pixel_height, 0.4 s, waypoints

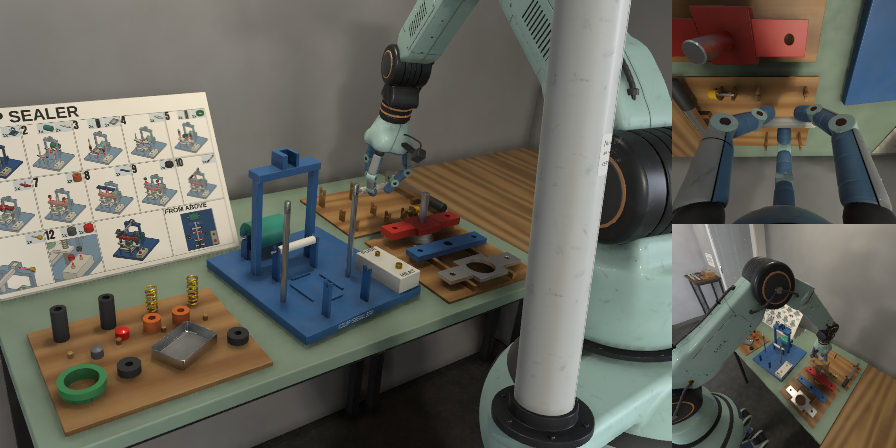R 120 468 1187, -9 99 13, -99 -8 -7, 23, tips 0 -20 147, 18 11 147, -14 9 150. Base. Camera 571, 3 43 90, 100 -7 0

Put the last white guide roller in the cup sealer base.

R389183132497496498485t500501498i498501500m503498499 B500500500
